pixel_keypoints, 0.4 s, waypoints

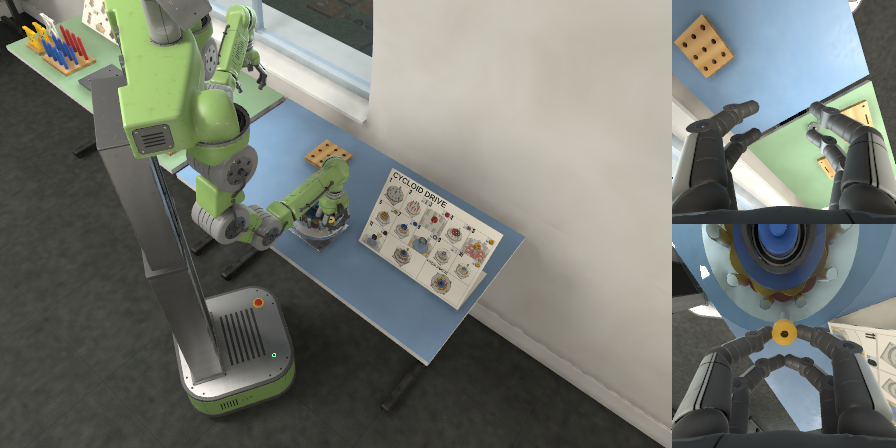R -10 -2 1694, -3 63 78, 88 -35 32, 21, tips 18 -17 146, 18 19 147, -18 6 142, -18 -6 142. L -310 -498 1811, -3 62 78, -96 20 -20, 56, tips 19 36 146, 18 -36 146, -18 -36 146, -18 36 146. Base. Camera 1462, 4 -62 -78

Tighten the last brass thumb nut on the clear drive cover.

R500458505497502500500486510t500497500i500503500m500503500r500497500 L410247500401294499425289501t500500500i500500500m500500500r500500500
